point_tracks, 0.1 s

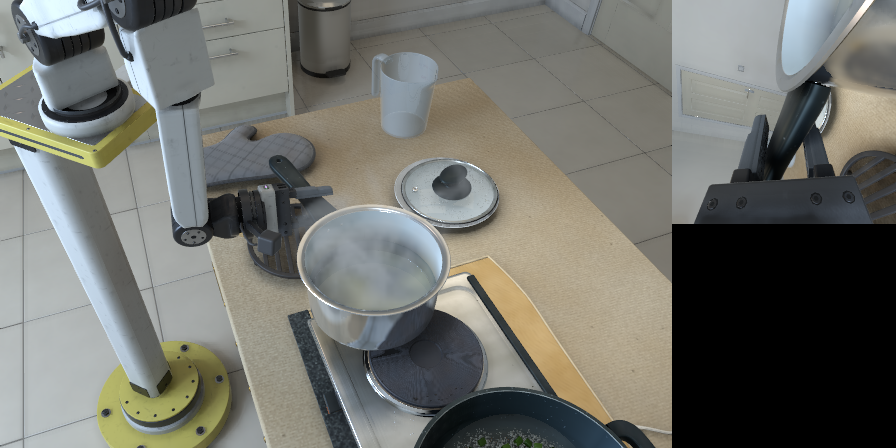R -17 -29 858, 97 -13 22, 5 94 33, 29. Camera 783, 0 -70 -71
0: (240.9, 213.4, 0.832)
1: (322.7, 187.1, 0.850)
2: (324.6, 219.1, 0.866)

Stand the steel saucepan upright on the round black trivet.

0: (223.0, 208.0, 0.843)
1: (301.3, 184.1, 0.877)
2: (303.2, 197.0, 0.883)
